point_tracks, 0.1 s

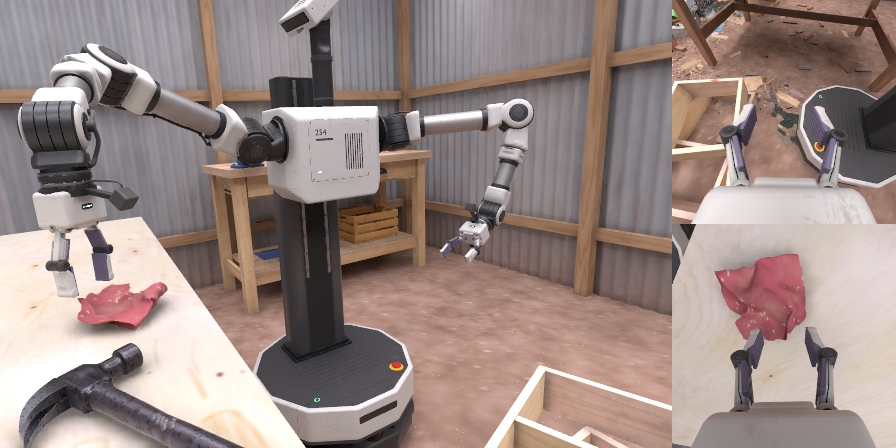R -367 82 593, 6 97 22, -21 22 -95, 54. L 352 92 1185, -66 58 -47, -65 -13 75, 70. Camera 1035, -6 -97 -22
0: (69.3, 198.2, 0.567)
1: (104.6, 270.4, 0.628)
2: (63.9, 288.4, 0.557)
10: (474.9, 230.3, 1.242)
11: (441.7, 251.7, 1.219)
12: (468.4, 257.4, 1.152)

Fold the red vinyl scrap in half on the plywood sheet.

0: (60.6, 199.8, 0.553)
1: (100.6, 271.2, 0.617)
2: (61.9, 290.3, 0.556)
10: (474.8, 230.4, 1.243)
11: (441.6, 251.7, 1.220)
12: (468.3, 257.5, 1.152)
